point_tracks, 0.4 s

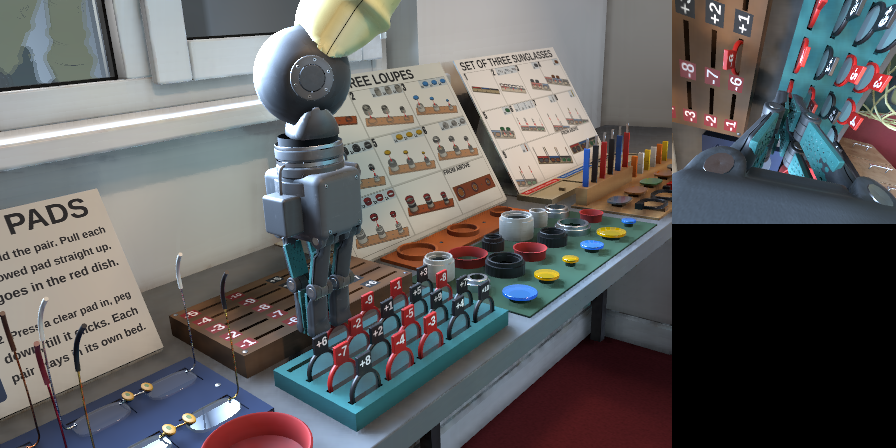R -13 88 594, 8 95 29, 70 16 -70, 3. Camera 294, -8 -95 -30
0: (312.2, 195.0, 0.558)
1: (314.9, 307.0, 0.602)
2: (330.2, 313.0, 0.586)

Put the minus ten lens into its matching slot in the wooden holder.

0: (310.4, 173.8, 0.552)
1: (314.1, 288.9, 0.594)
2: (327.7, 293.8, 0.580)
